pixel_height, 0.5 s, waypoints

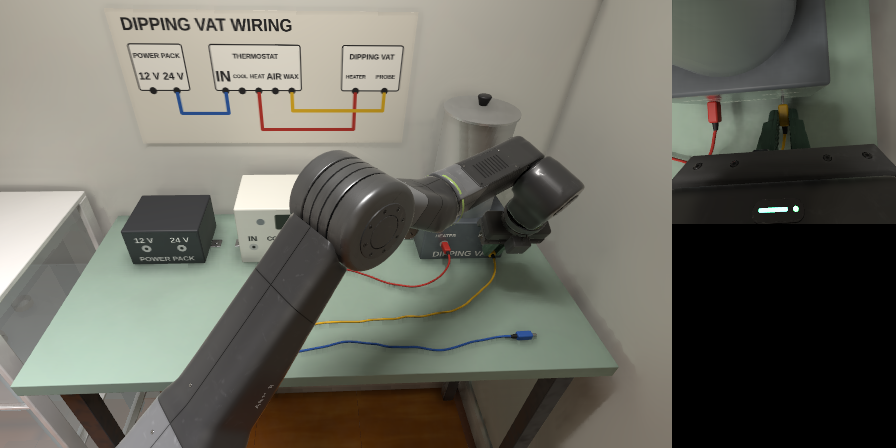R 329 537 624, -3 91 42, 100 1 5, 12. Camera 593, 1 61 79, 100 -2 0

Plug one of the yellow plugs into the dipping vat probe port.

R491246055500501500488
